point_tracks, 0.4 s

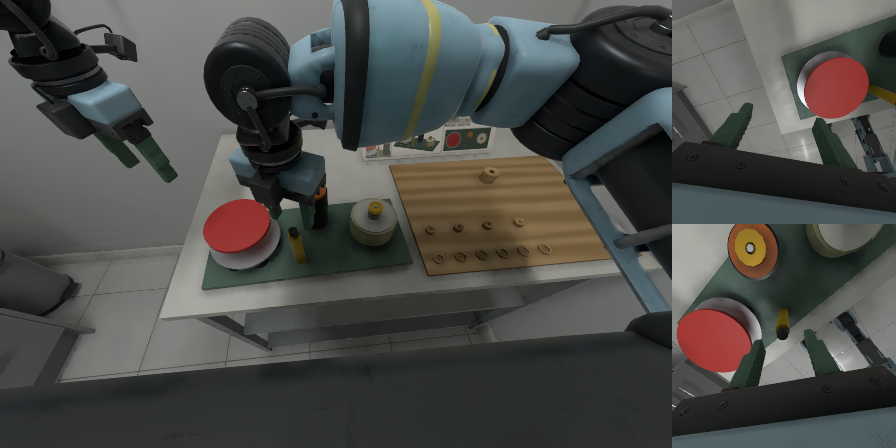R -73 -13 372, 0 58 82, 93 29 -21, 50. L -304 -94 361, 0 58 81, 92 33 -23, 76. Base. Head -5 54. Camera 462, 0 -58 -81
0: (275.3, 155.8, 0.274)
1: (272.4, 209.4, 0.379)
2: (310.1, 221.5, 0.365)
10: (76.8, 83.6, 0.263)
11: (168.6, 173.0, 0.349)
12: (125.5, 157.2, 0.372)
base: (0.000, 0.000, 0.000)
head: (-0.080, 0.949)

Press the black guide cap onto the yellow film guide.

0: (324.3, 124.3, 0.247)
1: (302.2, 191.6, 0.352)
2: (353.1, 204.3, 0.337)
10: (77.0, 83.6, 0.263)
11: (168.8, 173.0, 0.349)
12: (125.6, 157.1, 0.372)
